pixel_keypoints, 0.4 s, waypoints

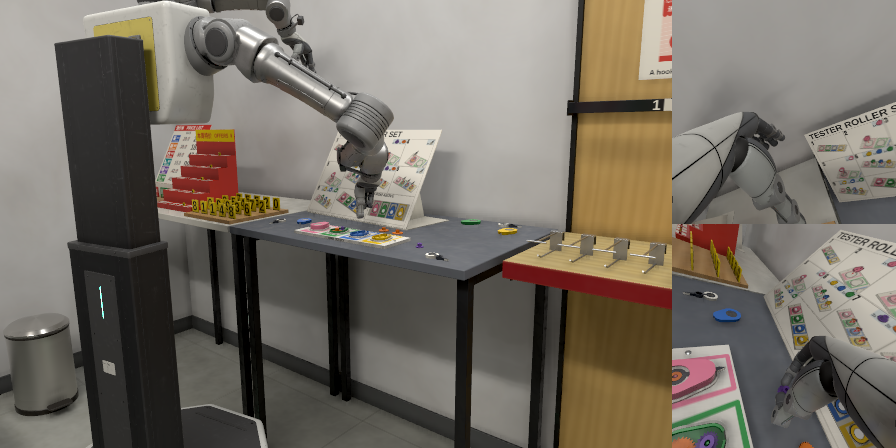R 74 -23 1696, -9 98 20, 0 -20 98, 3, tips 17 37 123, 18 64 124, 7 49 67, -11 46 60. L -117 -525 1896, 2 98 19, -51 18 -84, 104, tips 9 10 133, 25 -112 135, 7 -113 135, -11 -113 131. Base. Camera 1196, -3 -98 -19

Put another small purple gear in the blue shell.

R527424462523484465523483460t501508497i502492496m500499501r500499501 L465223500456275500476278500 B500500500
